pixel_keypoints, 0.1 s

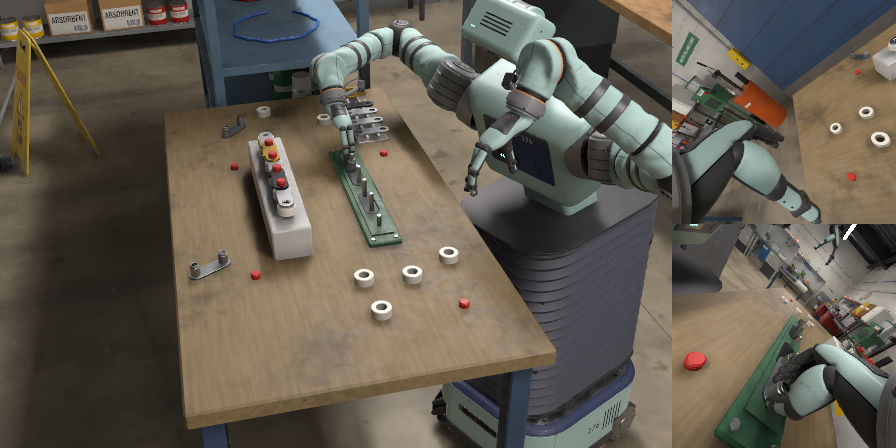R 28 -176 1972, 12 90 43, 13 41 -90, 16, tips 13 23 104, 20 51 105, 5 53 105. L 257 -77 1358, 4 84 53, 80 -35 49, 81, tips 13 10 103, 18 -89 104, 3 -90 105. Base. Camera 936, -4 -85 -53

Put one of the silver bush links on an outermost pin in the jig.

R504318500509384504512395496t500493500i500508501m500508500 L658330500 B500500500
